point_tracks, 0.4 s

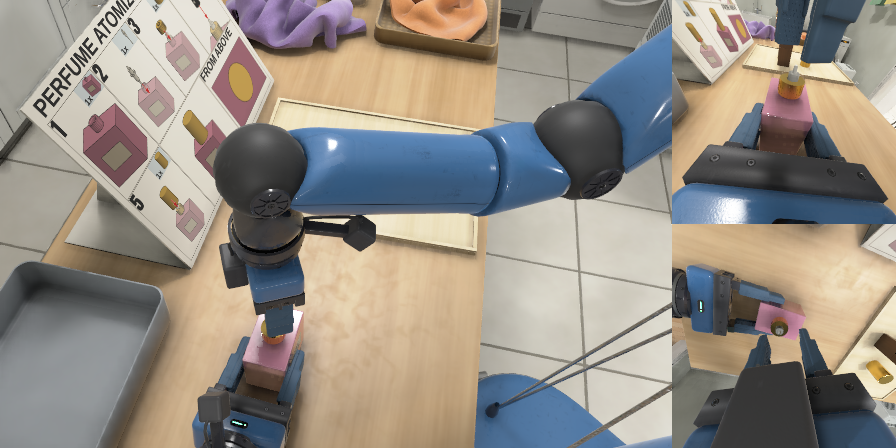R -68 90 643, -4 60 80, -26 -78 57, 43. L -79 162 698, 23 -60 76, 97 22 -11, 56. Base. Camera 703, 5 -60 -80
0: (267.4, 242.7, 0.546)
1: (279.6, 329.0, 0.625)
2: (268.1, 280.5, 0.660)
10: (233.9, 446.3, 0.606)
11: (300.0, 364.7, 0.694)
12: (239.5, 349.1, 0.702)
base: (0.000, 0.000, 0.000)

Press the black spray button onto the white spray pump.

0: (284.4, 189.9, 0.582)
1: (293.4, 278.0, 0.661)
2: (282.7, 234.5, 0.697)
10: (234.0, 446.1, 0.606)
11: (297.6, 364.1, 0.694)
12: (241.9, 349.7, 0.702)
